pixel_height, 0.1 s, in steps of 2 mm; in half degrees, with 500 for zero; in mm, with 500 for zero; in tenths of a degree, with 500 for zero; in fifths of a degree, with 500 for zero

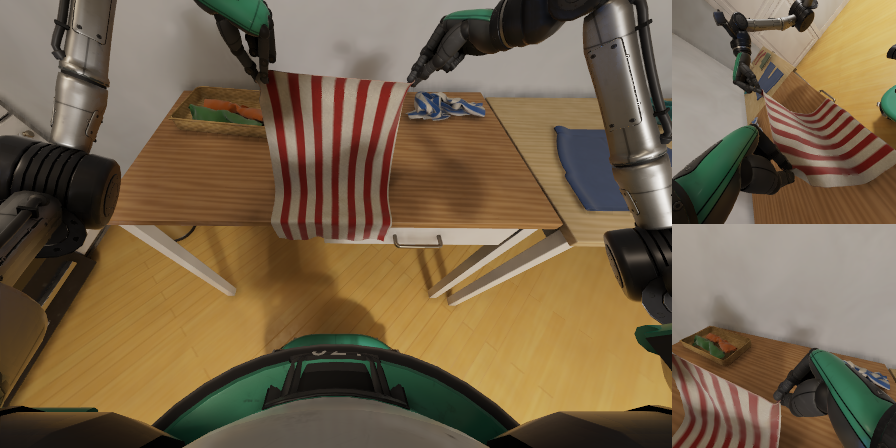R 144 205 453, -57 82 7, 0 -8 100, 0, tips 8 45 123, 19 42 123, 6 44 64, -10 43 56, -22 42 51. L -137 204 453, 0 98 20, -100 -1 4, 0, tips 14 -38 126, 17 -51 125, 7 -45 63, -10 -43 56, -22 -41 51. Base. Head 0 52. Camera 1306, 0 85 53, 100 0 0

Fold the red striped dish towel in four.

R412074551500500500500t508506499i500497499m500500500r500500500l500500500 L261073551501500500501t503476491i504519492m500500500r500500500l500500500 B500500500 E500500
